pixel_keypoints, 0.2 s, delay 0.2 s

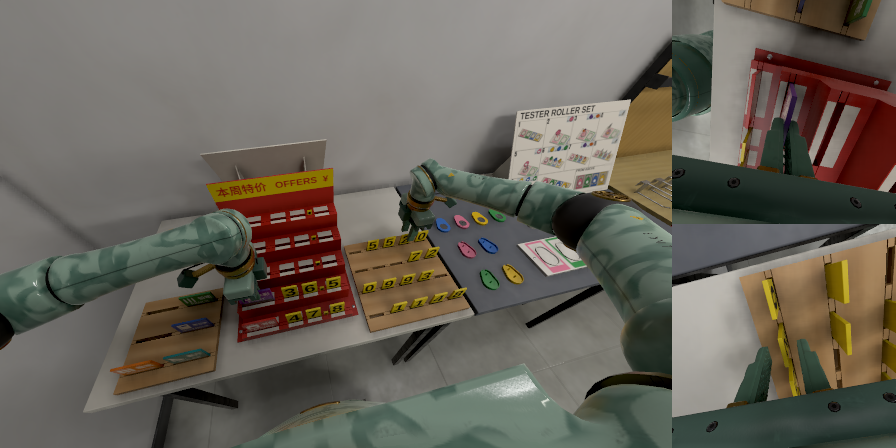R 226 28 702, 0 68 74, 22 72 -66, 30. L -187 159 515, -1 68 74, -22 -72 66, 4. Base. Camera 591, 0 -68 -74

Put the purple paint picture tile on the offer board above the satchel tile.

R580473513566506511573524512 L404564520419600512419611521 B500500500
